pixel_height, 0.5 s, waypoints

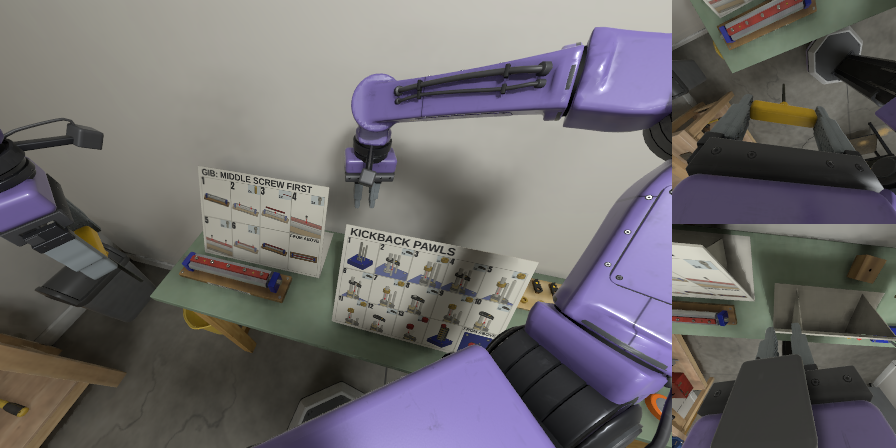R 66 368 383, 0 100 0, 100 0 1, 22. L -353 276 190, -1 100 0, 71 1 -71, 83. Base. Camera 692, 0 76 65, 100 0 0

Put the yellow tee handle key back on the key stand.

R364200324500500500500 L093245416500500500490 B500500386
